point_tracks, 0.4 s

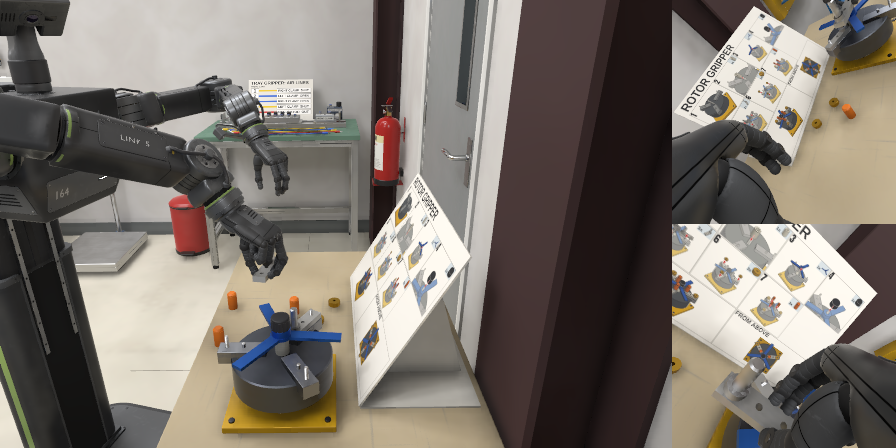R -119 77 767, 1 93 38, 98 6 -16, 17, tips 13 22 104, 20 52 106, 6 52 105, -8 36 47, -18 35 43. L -158 -87 1095, 1 93 37, -77 -23 60, 55, tips 13 -5 104, 20 -73 106, 6 -73 105, -8 -34 56, -18 -33 50. Base. Camera 542, -1 -93 -38
0: (258.9, 201.2, 0.722)
1: (253.2, 268.0, 0.770)
2: (274.3, 269.7, 0.764)
3: (0.013, 0.022, 0.104)
4: (0.020, 0.052, 0.106)
5: (0.006, 0.052, 0.105)
6: (-0.008, 0.036, 0.047)
7: (-0.018, 0.035, 0.043)
10: (265.7, 136.6, 1.051)
11: (258.6, 183.9, 1.118)
12: (280.1, 189.7, 1.073)
13: (0.013, -0.005, 0.104)
14: (0.020, -0.073, 0.106)
15: (0.006, -0.073, 0.105)
16: (-0.008, -0.034, 0.056)
17: (-0.018, -0.033, 0.050)
base: (0.000, 0.000, 0.000)

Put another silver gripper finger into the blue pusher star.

0: (281.0, 218.9, 0.634)
1: (278.1, 294.9, 0.677)
2: (292.9, 293.4, 0.681)
3: (0.015, 0.043, 0.098)
4: (0.018, 0.042, 0.102)
5: (0.005, 0.042, 0.101)
7: (-0.018, 0.034, 0.044)
10: (265.6, 136.6, 1.051)
11: (258.6, 183.9, 1.118)
12: (280.1, 189.6, 1.073)
14: (0.020, -0.074, 0.106)
15: (0.005, -0.073, 0.105)
